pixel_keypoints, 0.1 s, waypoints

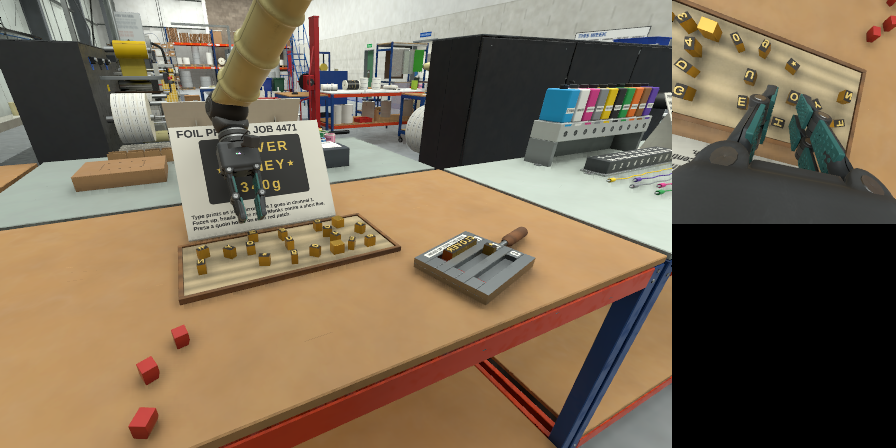R -178 -26 670, 24 97 -8, -90 19 -40, 27. Base. Camera 1210, 0 -90 -43

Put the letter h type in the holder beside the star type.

R402403505425482504405487508 B500500500
